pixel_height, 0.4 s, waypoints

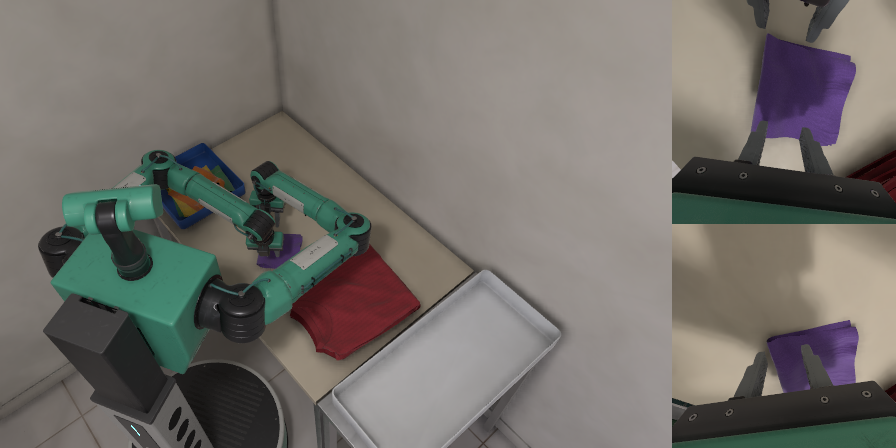R -229 1479 1160, -3 99 -12, 99 1 -12, 44. L -219 1482 1036, 3 98 21, 100 -2 -6, 42. Base. Camera 1543, 0 79 61, 100 0 0

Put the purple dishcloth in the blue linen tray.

R262226045514497496500 L258250045509496497502 B500500500
